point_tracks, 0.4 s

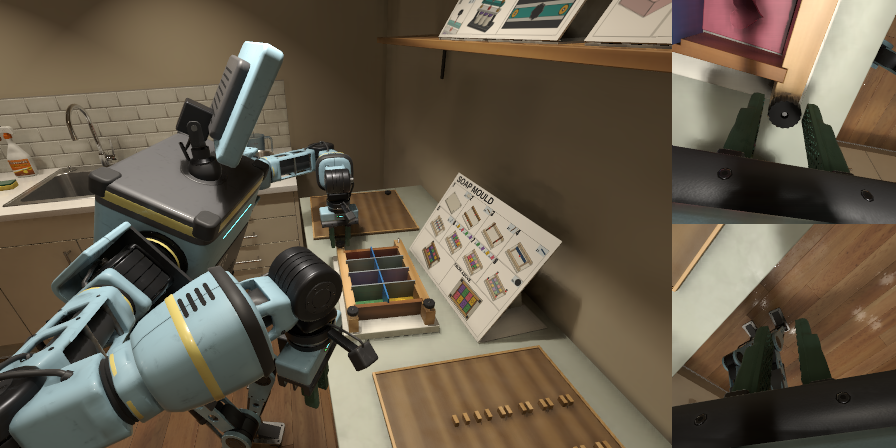R -29 252 520, 4 87 49, -38 47 -79, 22. L 13 58 1082, 5 87 50, -99 12 -11, 36. Base. Camera 674, -4 -87 -49
0: (309.5, 332.8, 0.461)
1: (321.4, 377.6, 0.537)
2: (309.6, 401.2, 0.503)
10: (337.6, 207.7, 1.022)
11: (330.5, 242.6, 1.079)
12: (347.9, 240.5, 1.085)
base: (0.000, 0.000, 0.000)

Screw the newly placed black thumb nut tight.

0: (309.6, 332.9, 0.461)
1: (321.4, 377.6, 0.537)
2: (309.7, 401.2, 0.503)
10: (337.8, 207.7, 1.022)
11: (335.3, 246.1, 1.060)
12: (343.1, 237.2, 1.103)
